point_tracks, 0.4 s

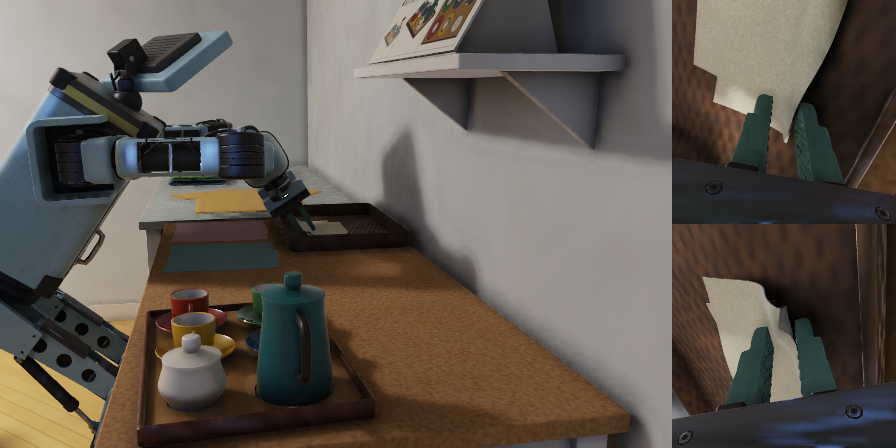R -75 13 1678, 52 81 27, -83 55 -5, 19. L -112 -25 1863, 52 81 27, -83 55 -5, 19. Base. Camera 378, 0 -98 -20
0: (280.2, 189.3, 1.646)
1: (312.0, 223.8, 1.679)
2: (299.4, 232.1, 1.677)
10: (272.5, 179.3, 1.831)
11: (289.8, 218.1, 1.862)
12: (301.3, 210.5, 1.865)
base: (0.000, 0.000, 0.000)

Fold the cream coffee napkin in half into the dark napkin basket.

0: (282.3, 180.9, 1.643)
1: (311.2, 218.1, 1.676)
2: (298.0, 225.5, 1.673)
10: (274.3, 172.0, 1.828)
11: (288.4, 212.3, 1.858)
12: (300.4, 205.6, 1.861)
